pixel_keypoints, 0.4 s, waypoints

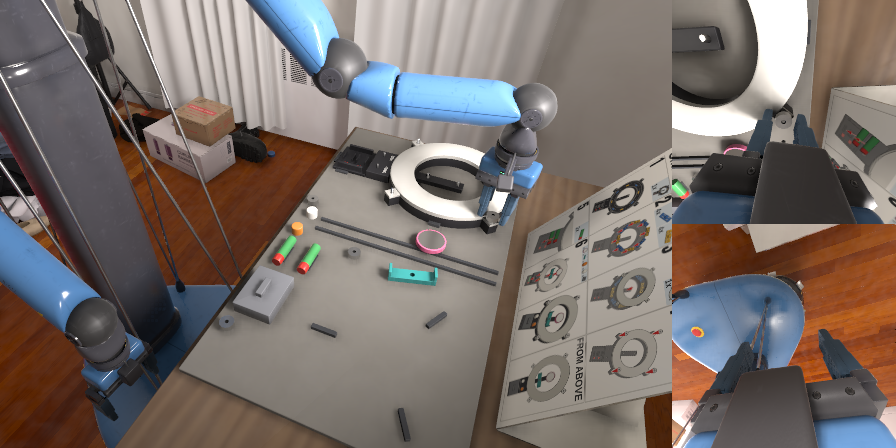R -392 317 872, -3 73 69, -47 60 -65, 94. L 304 -22 874, -2 73 69, 81 42 -42, 33. Base. Camera 1393, 3 -73 -69

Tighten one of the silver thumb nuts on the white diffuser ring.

L674405500668479518643484482 B500500500
